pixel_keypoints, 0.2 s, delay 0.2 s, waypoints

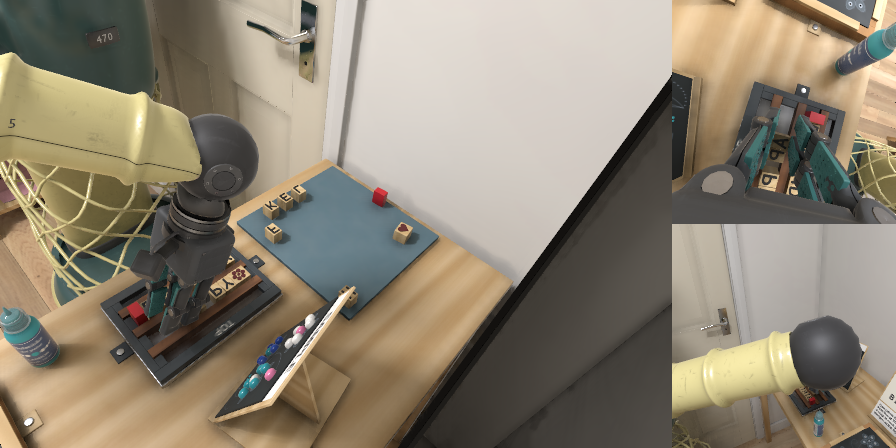R -213 109 533, -39 77 51, -72 -60 35, 23. Camera 536, 10 -69 -71

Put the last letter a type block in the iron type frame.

R357514532350634522334609522
